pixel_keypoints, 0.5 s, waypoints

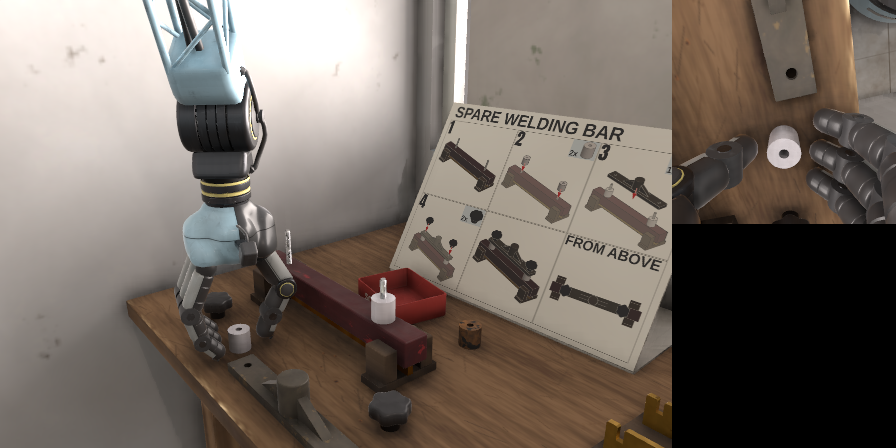R -129 136 819, 3 94 33, -94 13 -31, 46, tips 0 -36 176, 30 33 178, 0 33 178, -30 33 178. Camera 426, -3 -94 -33

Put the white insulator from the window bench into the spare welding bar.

R394527498420648495382660501t500509500i500491500m500491500r500492500
